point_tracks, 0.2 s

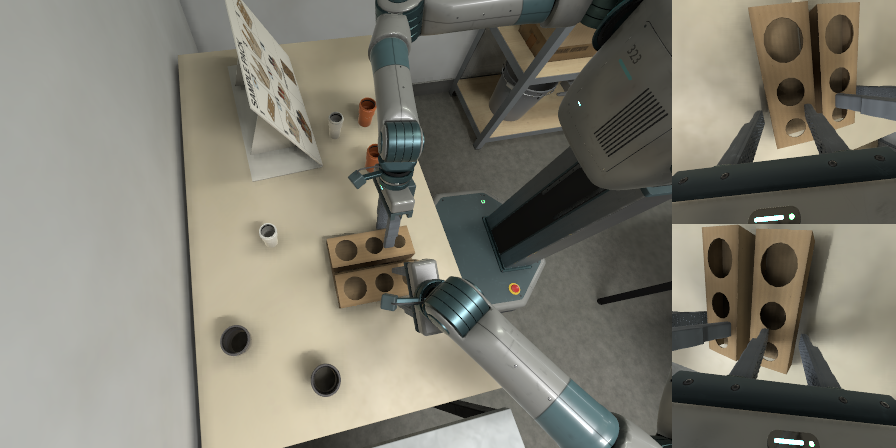R 118 22 804, 0 67 75, -20 -73 65, 50. L 146 142 749, -12 8 99, -16 -98 6, 65. Camera 779, 6 -39 -92
0: (390.2, 196.0, 0.714)
1: (388.6, 243.4, 0.781)
2: (379.9, 221.7, 0.827)
10: (420.2, 293.3, 0.630)
11: (397.0, 267.3, 0.752)
12: (403.6, 305.1, 0.747)

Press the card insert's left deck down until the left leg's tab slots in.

0: (389.9, 197.0, 0.716)
1: (388.3, 244.0, 0.783)
2: (379.7, 222.2, 0.829)
10: (420.8, 297.6, 0.628)
11: (397.5, 270.9, 0.750)
12: (404.2, 308.8, 0.745)
